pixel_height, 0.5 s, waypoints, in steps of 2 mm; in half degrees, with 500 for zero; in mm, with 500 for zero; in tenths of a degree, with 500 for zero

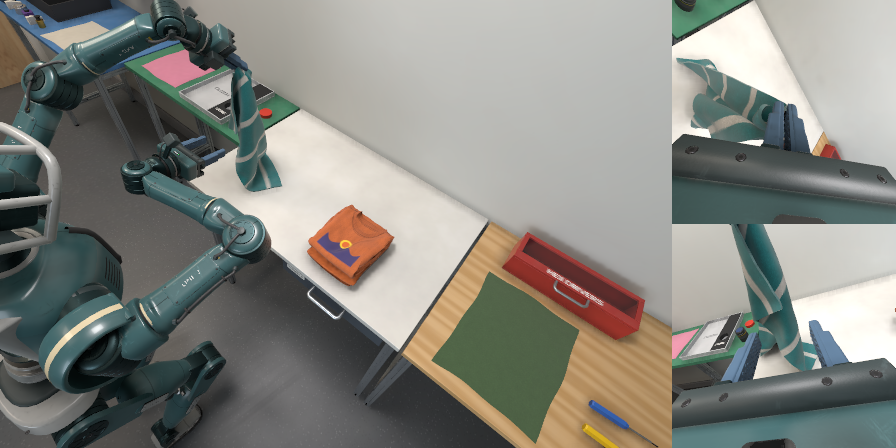R -277 624 706, 55 21 81, 82 7 -57, 60. L -206 480 865, 55 69 47, 80 -59 -8, 4. Base. Camera 1690, 7 80 60, 100 -9 0

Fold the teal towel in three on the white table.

R212146533500494499480 L240066605500500500496 B500500500
